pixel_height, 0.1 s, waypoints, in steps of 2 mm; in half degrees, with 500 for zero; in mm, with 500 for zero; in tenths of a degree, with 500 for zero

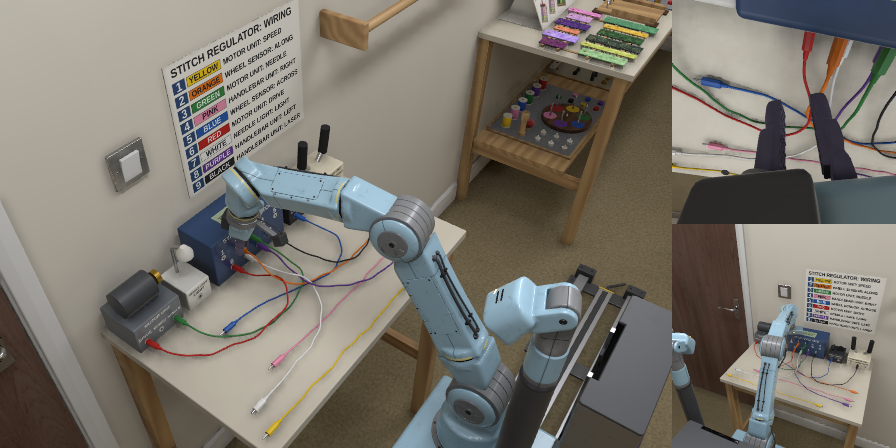R -215 956 972, -17 98 4, 25 0 97, 20. Base. Camera 1939, 0 67 74, 100 1 0

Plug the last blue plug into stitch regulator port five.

R238260489500469503500 B500500500
